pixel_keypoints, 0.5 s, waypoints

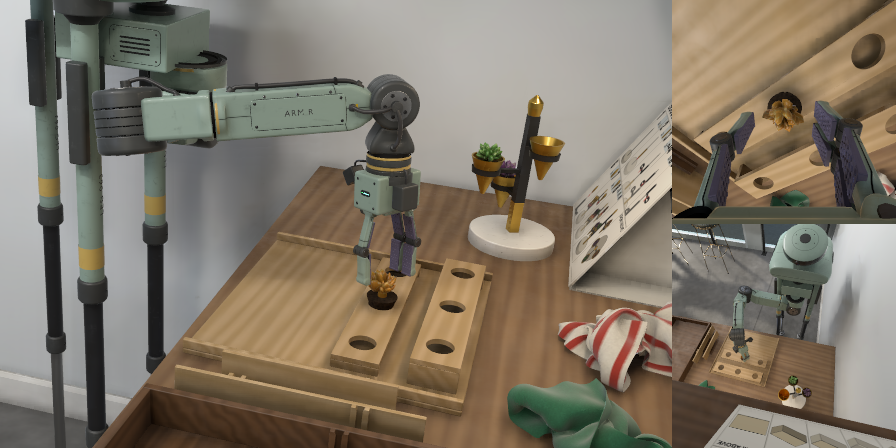R 70 64 1237, -3 95 31, 76 -18 62, 66. Base. Camera 619, 9 -92 -39

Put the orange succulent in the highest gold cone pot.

R548458505524582506565565503 B500500500
